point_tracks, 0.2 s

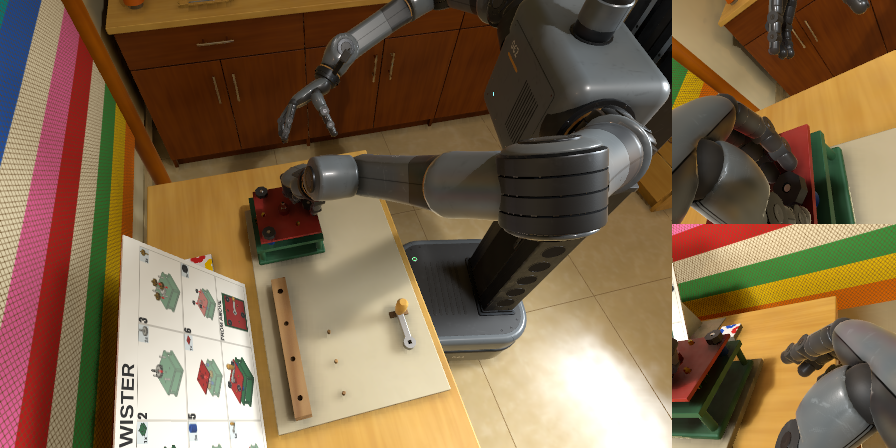R -66 -219 994, 11 99 7, -99 12 -7, 96, tips 17 -13 122, 29 106 123, 6 107 125, -18 107 121. L -61 -47 881, -2 56 83, 58 68 -44, 31, tips 16 -23 124, 26 -70 125, 6 -70 125, -13 -40 66. Base. Camera 827, 2 -55 -84
0: (302.1, 82.6, 0.986)
1: (331.6, 130.4, 0.998)
2: (284.0, 135.3, 0.990)
3: (0.017, -0.013, 0.122)
4: (0.029, 0.106, 0.123)
5: (0.006, 0.107, 0.125)
6: (-0.018, 0.107, 0.121)
10: (304.2, 163.3, 0.782)
11: (313.2, 208.9, 0.870)
12: (300.2, 193.3, 0.893)
13: (0.016, -0.023, 0.124)
14: (0.026, -0.070, 0.125)
15: (0.006, -0.070, 0.125)
16: (-0.013, -0.040, 0.066)
base: (0.000, 0.000, 0.000)

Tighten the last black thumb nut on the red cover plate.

0: (302.1, 82.6, 0.986)
1: (331.7, 130.4, 0.998)
2: (284.0, 135.3, 0.990)
10: (304.6, 163.9, 0.782)
11: (314.8, 208.4, 0.872)
12: (299.7, 194.2, 0.892)
13: (0.017, -0.023, 0.124)
14: (0.025, -0.070, 0.125)
16: (-0.013, -0.041, 0.066)
